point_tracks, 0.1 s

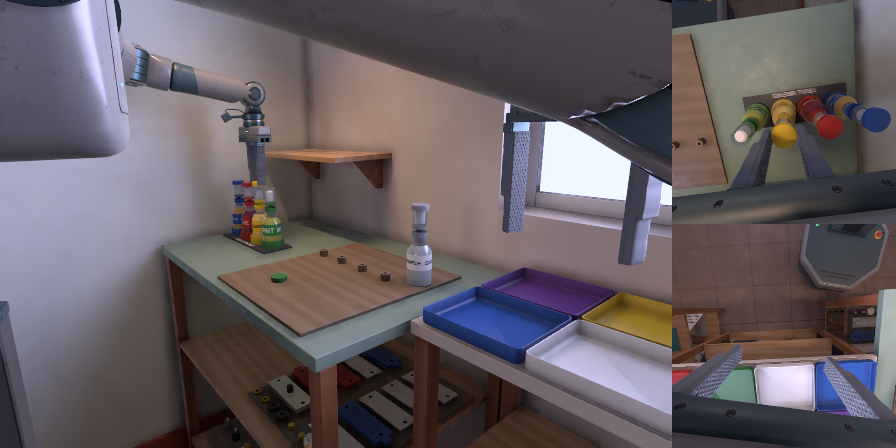R 245 11 456, 3 97 23, -43 -20 88, 128. L -246 -137 1337, 3 97 23, -61 -17 78, 38. Base. Camera 374, -3 -97 -23
0: (575.2, 118.1, 0.429)
1: (636.4, 250.9, 0.391)
2: (509.1, 220.3, 0.521)
10: (253.9, 140.6, 1.309)
11: (252.3, 178.6, 1.360)
12: (261.0, 180.3, 1.314)
base: (0.000, 0.000, 0.000)

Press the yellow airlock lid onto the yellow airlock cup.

0: (575.3, 118.1, 0.429)
1: (636.4, 251.0, 0.391)
2: (509.2, 220.2, 0.521)
10: (254.2, 141.4, 1.310)
11: (252.9, 179.4, 1.359)
12: (261.1, 181.0, 1.316)
